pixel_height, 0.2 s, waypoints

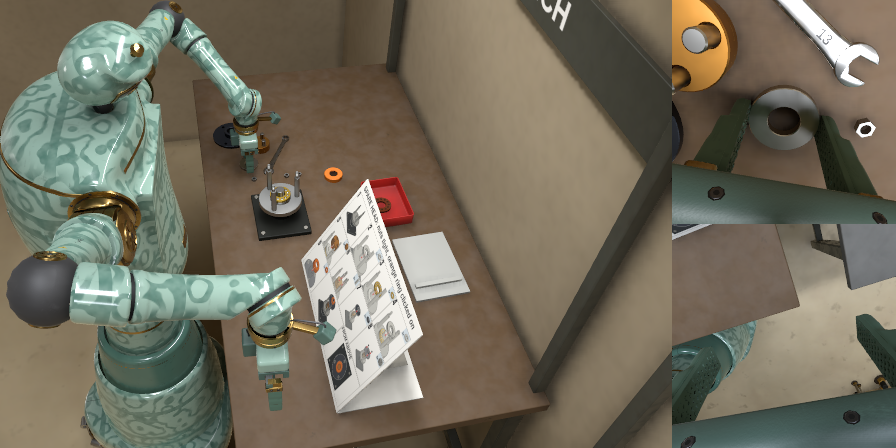R -59 971 543, 1 100 0, 13 0 -99, 110. L -191 1276 1382, 0 100 0, 21 0 -98, 53. Base. Camera 1290, 3 74 67, 100 -5 0

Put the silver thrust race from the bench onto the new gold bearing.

R273370319 L248159021500500500490 B500500500
